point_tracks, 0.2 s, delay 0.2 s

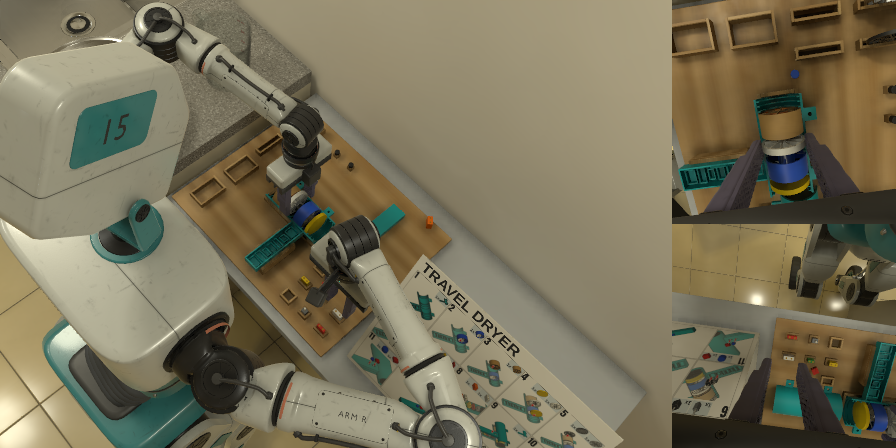R 7 141 1195, -7 45 89, -69 -67 28, 34. L -81 -51 1389, -8 47 88, 72 -58 38, 57. Base. Camera 1279, 7 -46 -89
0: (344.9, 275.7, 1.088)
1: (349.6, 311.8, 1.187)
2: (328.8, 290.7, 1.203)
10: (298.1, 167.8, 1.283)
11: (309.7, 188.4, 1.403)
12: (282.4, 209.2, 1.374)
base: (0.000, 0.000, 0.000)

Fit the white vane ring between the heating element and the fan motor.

10: (298.0, 170.8, 1.292)
11: (307.8, 192.3, 1.410)
12: (284.1, 210.4, 1.385)
